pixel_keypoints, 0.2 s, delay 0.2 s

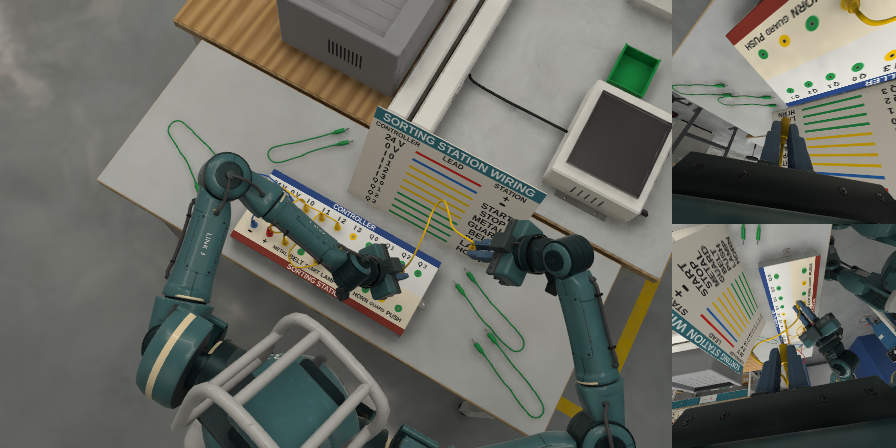R 267 50 1149, -50 -1 87, -46 85 -26, 10. L 145 107 1349, 56 7 83, -28 -92 27, 11. Base. Camera 1511, 1 -28 -96

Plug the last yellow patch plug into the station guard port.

R670554577627542567623555570 L519573492542568494546581497 B500500500
